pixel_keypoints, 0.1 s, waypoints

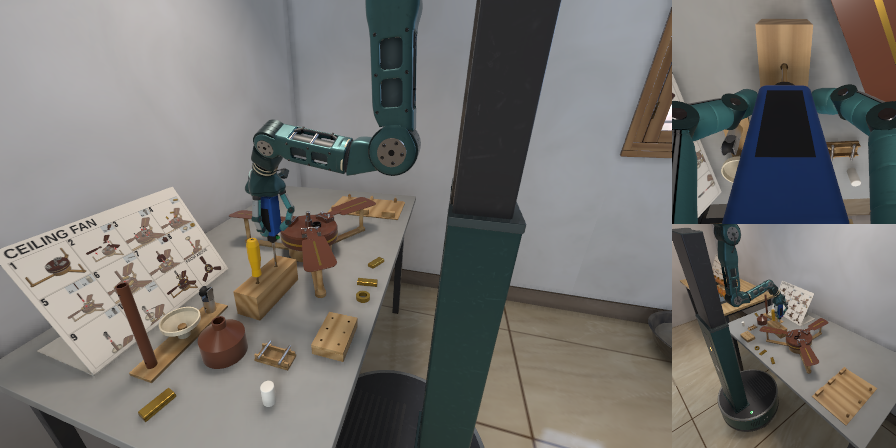R -173 6 810, 3 91 41, 60 31 -74, 40, tips 0 -29 152, 27 15 152, -21 12 156. Base. Camera 1249, -3 -91 -41

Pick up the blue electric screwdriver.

R427424489429488483436495497t500526488i467482482m512493496 B500500500
